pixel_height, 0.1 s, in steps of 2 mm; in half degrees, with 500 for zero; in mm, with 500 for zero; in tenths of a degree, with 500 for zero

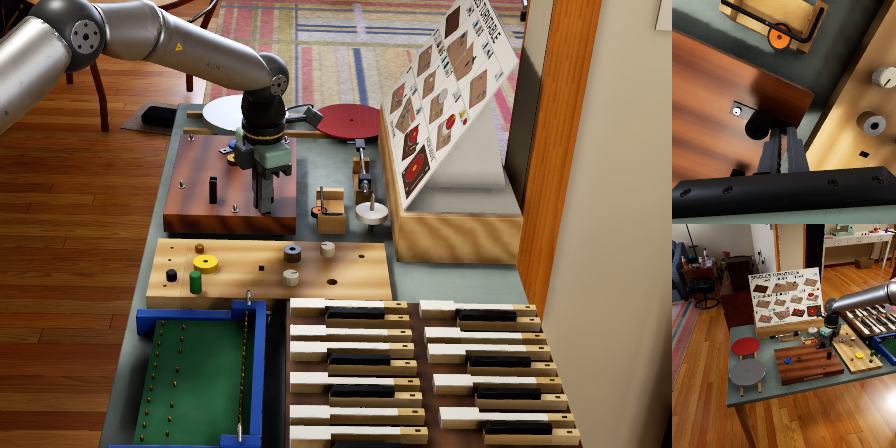R -83 846 1476, 0 100 0, 51 0 -86, 7. Base. Camera 1673, 2 51 86, 100 -5 0

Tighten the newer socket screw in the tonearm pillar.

R262201414500501500493 B500500500
